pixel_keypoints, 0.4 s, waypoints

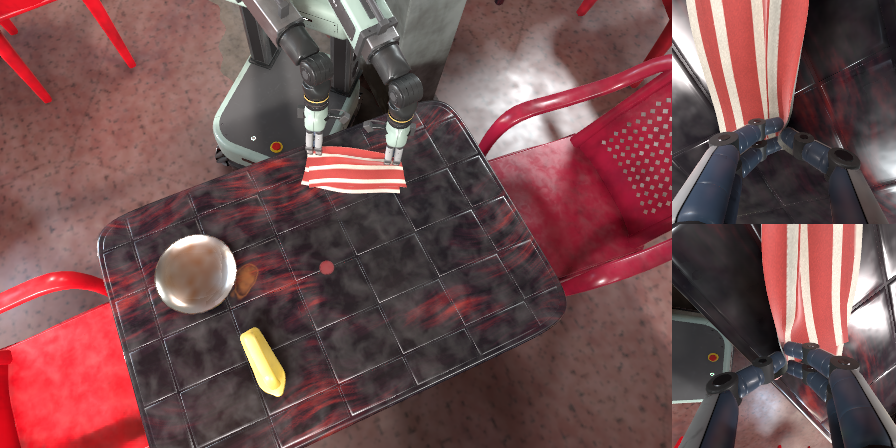R -53 -205 1254, -4 58 81, -12 81 -58, 0, tips 0 -7 142, 12 8 144, -12 8 145. L 148 -180 1246, -2 45 89, 12 -88 45, 0, tips 0 5 142, 12 -8 145, -12 -7 145. Camera 1860, 0 -34 -94

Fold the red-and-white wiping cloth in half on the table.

R476337467478384471477393471t500513493i500489495m500488494 L561358467556395472554408469t500487493i500512495m500512495
